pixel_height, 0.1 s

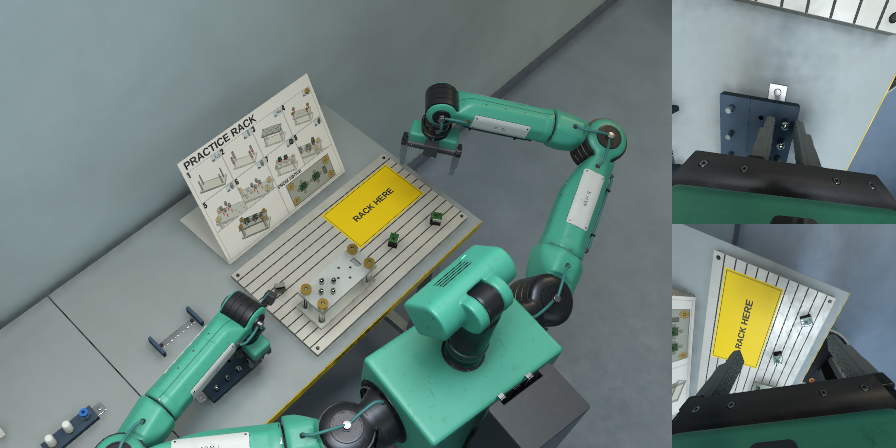R 282 1422 1172, -1 100 0, 97 1 -24, 110. L -129 1592 736, 0 100 -1, 72 -1 -69, 25. Base. Camera 1616, 4 82 57, 100 -4 0

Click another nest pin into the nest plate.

R426163194 L247357017500500500500 B500500500
